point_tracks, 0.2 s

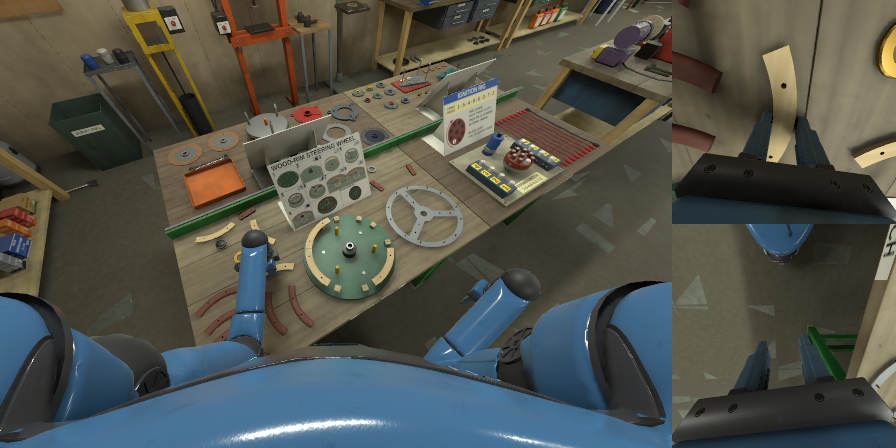R 437 266 719, 1 55 84, -65 -63 42, 40. L -253 178 890, 0 56 83, -39 -76 51, 33. Base. Camera 848, 0 -55 -83
0: (493.1, 295.5, 0.619)
1: (480.1, 313.5, 0.706)
2: (463.0, 298.7, 0.732)
10: (263.0, 254.6, 0.790)
11: (269.5, 262.1, 0.904)
12: (272.8, 273.8, 0.876)
base: (0.000, 0.000, 0.000)

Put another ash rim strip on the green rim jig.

0: (493.2, 295.6, 0.619)
1: (480.1, 313.5, 0.706)
2: (463.0, 298.7, 0.732)
10: (263.0, 254.6, 0.790)
11: (270.5, 265.7, 0.895)
12: (271.8, 270.1, 0.885)
